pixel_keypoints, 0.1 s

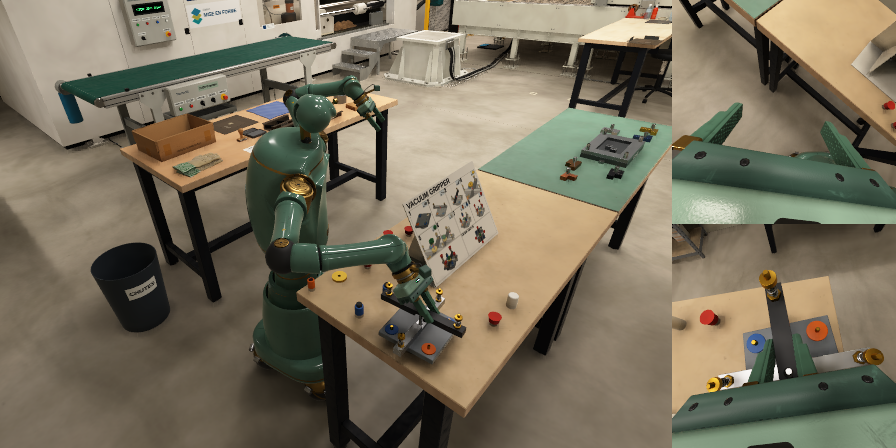R 258 246 1145, 53 85 8, -63 45 -64, 25. L 198 -454 1918, 63 72 29, -25 54 -80, 110. Base. Camera 953, -5 -84 -55

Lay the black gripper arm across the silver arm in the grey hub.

R571582504595634497592640511 L526318500 B500500500
